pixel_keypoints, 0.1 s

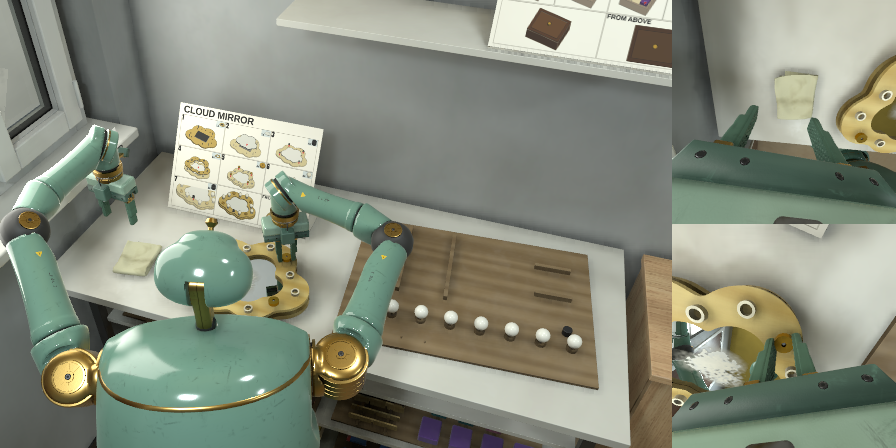R -126 81 1620, -2 76 64, 97 -13 19, 23. L -540 -23 1589, -2 76 65, 92 27 -30, 70. Base. Camera 1163, 2 -76 -65

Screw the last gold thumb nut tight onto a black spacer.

R448492501447545504454547497 L274427500 B500500500
